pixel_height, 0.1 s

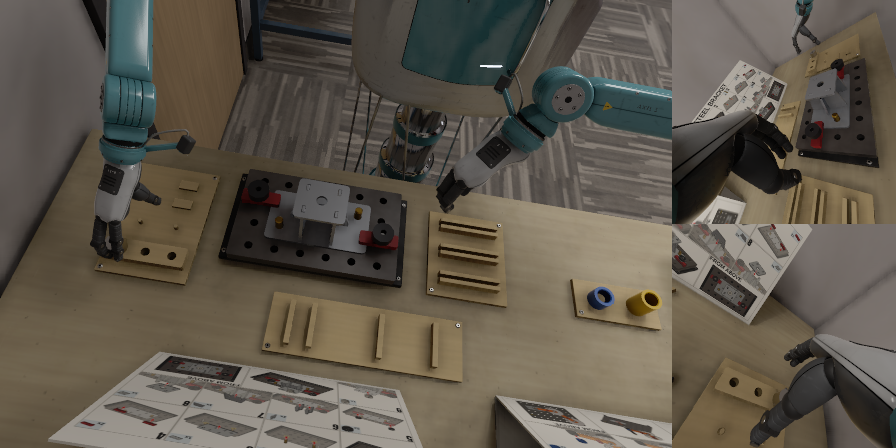R -280 695 364, 2 100 1, -40 1 -92, 96, tips 15 -12 123, 21 106 124, 4 107 126. L 267 616 410, 0 100 0, 80 0 61, 26, tips 15 -26 124, 23 -67 125, 7 -67 125. Base. Camera 800, 8 87 48, 100 -10 0

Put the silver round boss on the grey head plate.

R115233081499503502500t500500501i500500500m500500500 L455195184500500500501t500500500m500500500 B500500500
